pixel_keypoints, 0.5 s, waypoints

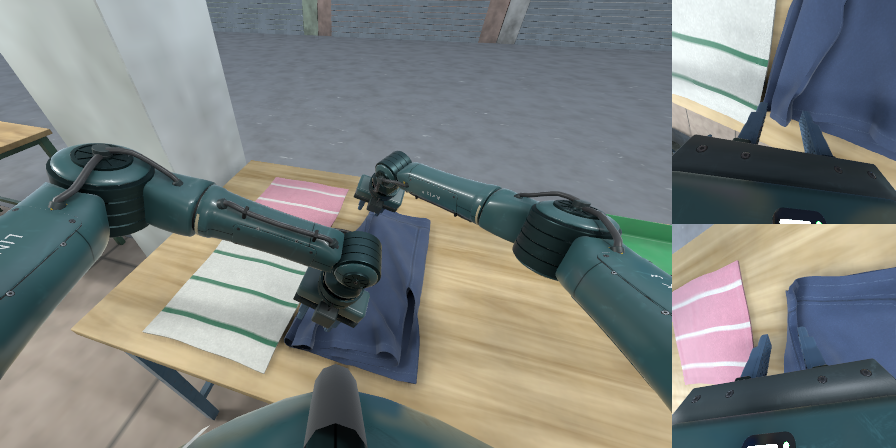R 93 -43 745, -13 33 94, 94 35 0, 38. L -38 178 506, -32 63 71, 90 44 2, 46. Base. Head 0 42. Camera 1344, 0 -74 -67

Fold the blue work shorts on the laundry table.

R544449506522472505542483505 L500598506495651506464629505 B500500500
